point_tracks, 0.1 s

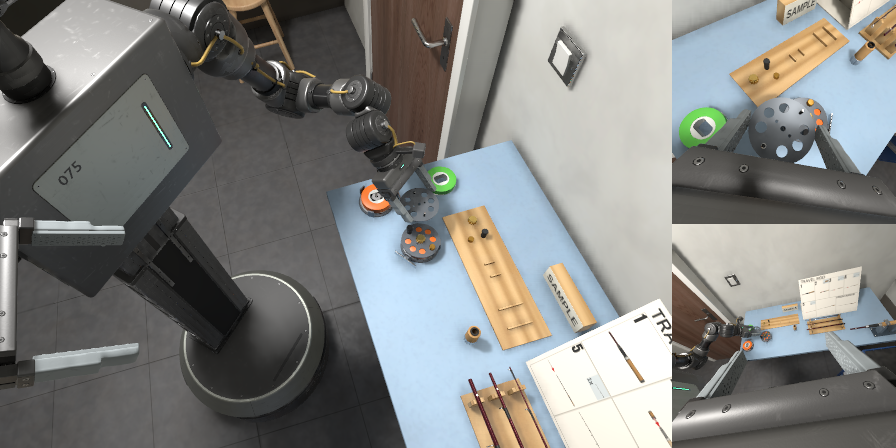R -199 61 412, 82 2 58, 32 81 -48, 110. L 190 -51 1043, 58 68 44, -60 73 -34, 89. Base. Camera 999, -9 -49 -87
0: (-60.0, 301.0, 0.343)
1: (108.6, 230.8, 0.443)
2: (121.9, 358.8, 0.381)
10: (390.1, 161.9, 0.991)
11: (404.9, 218.0, 1.025)
12: (430.5, 184.3, 1.062)
base: (0.000, 0.000, 0.000)

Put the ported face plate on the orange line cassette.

0: (-60.3, 301.4, 0.343)
1: (108.5, 231.2, 0.443)
2: (121.6, 359.3, 0.380)
10: (372.9, 153.0, 1.007)
11: (389.1, 207.1, 1.042)
12: (412.6, 177.4, 1.076)
